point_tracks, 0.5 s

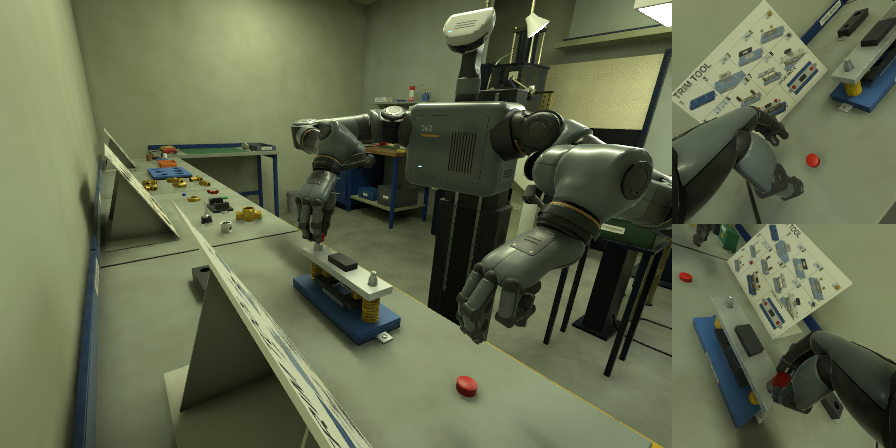R -36 20 721, -3 95 30, -44 26 -86, 20, tips 17 29 123, 25 66 124, 6 66 124, -13 42 57. L 214 130 437, -2 95 31, 95 -9 30, 63, tips 17 -7 124, 27 -86 125, 6 -86 125, -13 -40 66. Base. Camera 1232, 2 -95 -31
0: (319.0, 178.0, 0.684)
1: (322.7, 229.8, 0.738)
2: (313.9, 235.0, 0.703)
3: (0.017, 0.029, 0.123)
4: (0.025, 0.066, 0.124)
5: (0.006, 0.066, 0.124)
6: (-0.013, 0.042, 0.057)
10: (512.4, 236.2, 0.399)
11: (519.9, 315.3, 0.449)
12: (470.2, 326.3, 0.424)
13: (0.017, -0.007, 0.124)
14: (0.027, -0.086, 0.125)
15: (0.006, -0.086, 0.125)
16: (-0.013, -0.040, 0.066)
base: (0.000, 0.000, 0.000)

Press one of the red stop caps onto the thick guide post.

0: (319.1, 179.6, 0.686)
1: (321.2, 232.1, 0.733)
2: (315.8, 235.4, 0.711)
3: (0.018, 0.042, 0.119)
4: (0.024, 0.060, 0.123)
5: (0.006, 0.060, 0.122)
6: (-0.013, 0.041, 0.057)
10: (512.4, 236.2, 0.399)
11: (519.8, 315.3, 0.449)
12: (470.4, 326.2, 0.424)
13: (0.017, -0.006, 0.124)
14: (0.027, -0.087, 0.125)
